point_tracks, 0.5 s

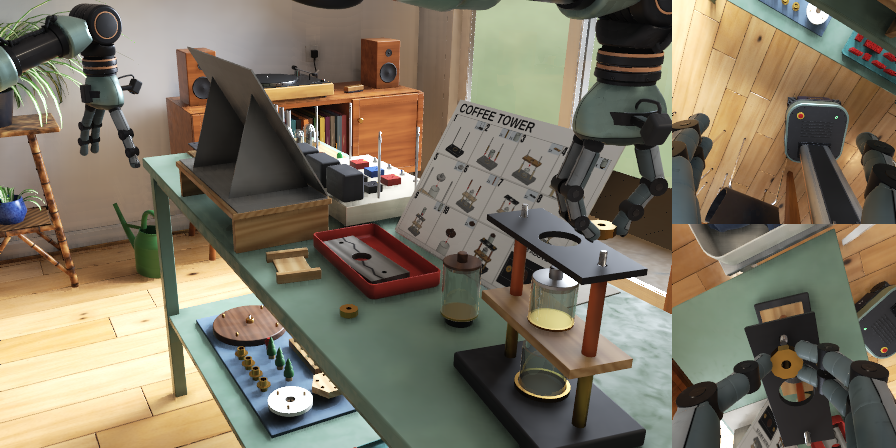R 281 -2 716, 0 93 36, -99 4 -11, 19, tips 0 -18 145, 12 18 146, -12 18 146. L -425 -133 1289, 0 93 36, 77 23 -60, 126, tips 0 75 145, 12 -74 147, -12 -74 147. Base. Camera 525, 0 -93 -36
0: (620.7, 107.5, 0.673)
1: (620.9, 220.6, 0.718)
2: (585.3, 222.1, 0.714)
3: (0.000, -0.018, 0.145)
4: (0.012, 0.018, 0.146)
5: (-0.012, 0.018, 0.146)
10: (102.0, 88.3, 1.247)
11: (132.8, 158.8, 1.246)
12: (88.3, 146.1, 1.333)
13: (0.000, 0.075, 0.145)
14: (0.012, -0.074, 0.147)
15: (-0.012, -0.074, 0.147)
base: (0.000, 0.000, 0.000)

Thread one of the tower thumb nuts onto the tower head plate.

0: (628.8, 118.7, 0.669)
1: (622.3, 232.1, 0.713)
2: (600.0, 233.1, 0.711)
3: (0.000, 0.001, 0.136)
4: (0.012, 0.002, 0.140)
5: (-0.012, 0.001, 0.139)
10: (102.0, 88.3, 1.247)
11: (132.8, 158.8, 1.246)
12: (88.3, 146.2, 1.333)
